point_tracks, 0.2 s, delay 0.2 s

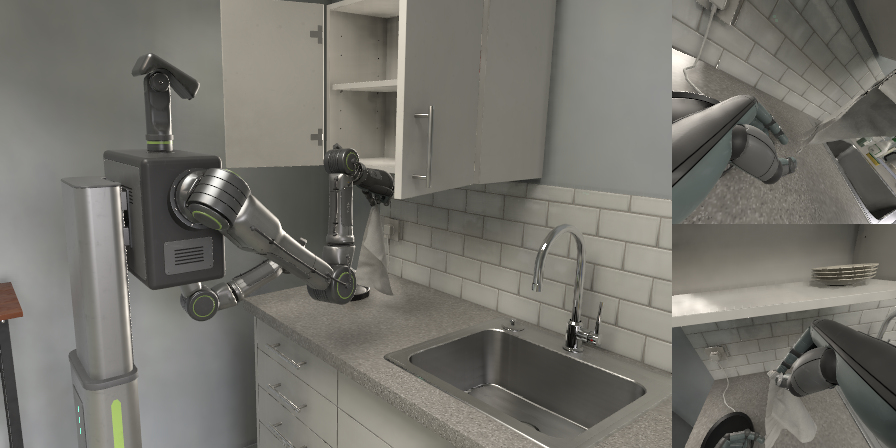R 122 -72 1642, 1 60 80, 97 -19 13, 0, tips 15 47 148, 19 64 149, 8 53 80, -12 50 72, -26 48 65. L 54 194 1765, 59 45 -67, -78 12 -61, 13, tips 18 -34 148, 18 -77 149, 8 -51 88, -12 -48 78, -25 -46 71. Camera 1530, 0 -98 -20
0: (377.0, 173.3, 1.546)
1: (371.7, 200.3, 1.641)
2: (377.9, 199.1, 1.644)
3: (0.015, 0.047, 0.148)
4: (0.019, 0.064, 0.149)
5: (0.008, 0.053, 0.080)
6: (-0.012, 0.050, 0.072)
7: (-0.026, 0.048, 0.065)
10: (330.0, 263.5, 1.845)
11: (347.6, 282.7, 1.755)
12: (355.1, 280.9, 1.775)
13: (0.018, -0.034, 0.148)
14: (0.018, -0.077, 0.149)
15: (0.008, -0.051, 0.088)
16: (-0.012, -0.048, 0.078)
17: (-0.025, -0.046, 0.071)

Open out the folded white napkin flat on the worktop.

0: (377.0, 173.3, 1.546)
1: (371.7, 200.3, 1.641)
2: (378.0, 199.1, 1.643)
3: (0.018, 0.052, 0.147)
4: (0.020, 0.059, 0.148)
5: (0.008, 0.053, 0.081)
7: (-0.025, 0.048, 0.065)
10: (334.2, 263.8, 1.827)
11: (352.1, 283.2, 1.737)
12: (359.8, 281.3, 1.757)
13: (0.018, -0.033, 0.147)
14: (0.018, -0.078, 0.149)
16: (-0.012, -0.049, 0.079)
17: (-0.024, -0.046, 0.071)
